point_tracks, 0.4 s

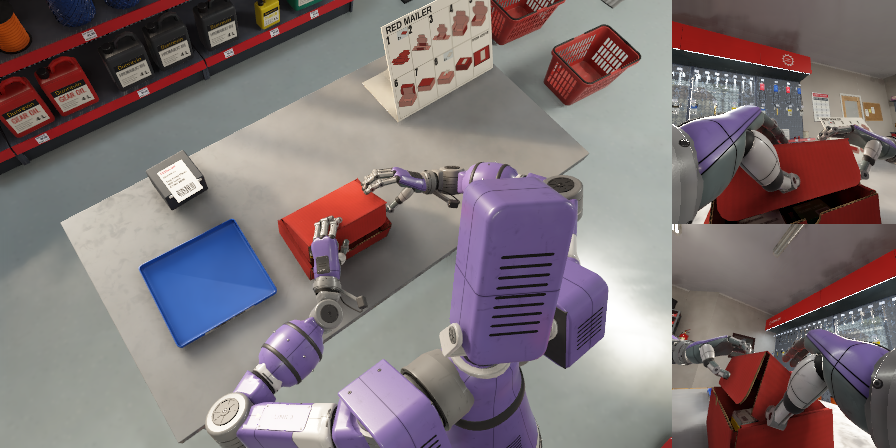R 106 -61 1267, -81 56 15, -51 -58 -63, 74, tips 15 4 123, 21 93 125, 4 93 125, -12 94 122. L 13 21 1197, 30 -50 81, 34 85 40, 48, tips 15 -15 125, 21 -77 126, 4 -78 126, -12 -79 122. Base. Camera 1235, 6 -43 -90
0: (413.8, 173.2, 1.249)
1: (383.5, 210.3, 1.297)
2: (367.0, 188.4, 1.237)
3: (0.015, 0.004, 0.123)
4: (0.021, 0.093, 0.125)
5: (0.004, 0.093, 0.125)
6: (-0.012, 0.094, 0.122)
10: (324.9, 258.4, 1.099)
11: (344.7, 242.8, 1.210)
12: (335.4, 219.6, 1.183)
13: (0.015, -0.015, 0.125)
14: (0.021, -0.077, 0.126)
15: (0.004, -0.078, 0.126)
16: (-0.012, -0.079, 0.122)
base: (0.000, 0.000, 0.000)

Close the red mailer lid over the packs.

0: (413.1, 174.4, 1.255)
1: (384.0, 212.5, 1.308)
2: (365.0, 187.6, 1.239)
3: (0.006, -0.010, 0.119)
4: (0.021, 0.094, 0.125)
5: (0.004, 0.094, 0.125)
10: (325.0, 258.6, 1.101)
11: (344.4, 242.1, 1.211)
12: (335.7, 220.4, 1.186)
13: (0.014, -0.018, 0.124)
15: (0.004, -0.078, 0.125)
16: (-0.012, -0.078, 0.122)
